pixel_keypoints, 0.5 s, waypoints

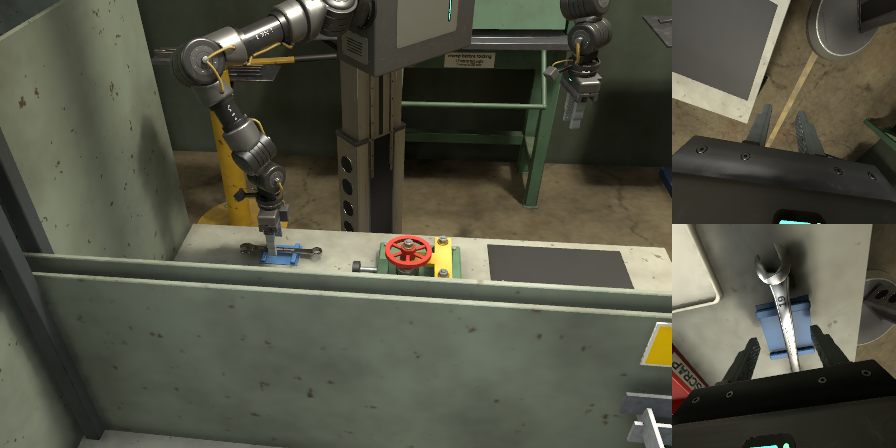R -160 46 1564, 4 80 60, 11 -60 79, 71. L 579 -256 1450, 4 80 60, -6 -60 80, 33. Camera 1019, -4 -80 -60

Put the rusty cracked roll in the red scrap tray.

R486513404496591406482554412 L743274500
